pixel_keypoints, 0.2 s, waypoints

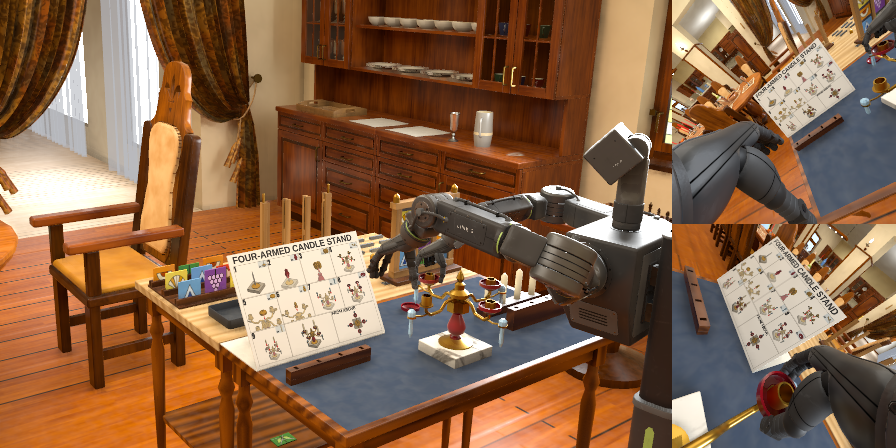R 255 146 2135, -4 96 28, -93 -14 35, 51, tips 13 7 104, 20 71 106, 5 71 105, -8 36 47, -19 35 43. L 131 118 1680, -3 96 28, 71 22 -67, 81, tips 13 10 103, 18 -89 104, 3 -90 105, -11 -90 102, -24 -88 86. Base. Camera 918, 3 -96 -28

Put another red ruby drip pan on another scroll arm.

R594516500602581501582576499t500504500i500498500m500498500r500500500l500500500 L562500500 B500500500
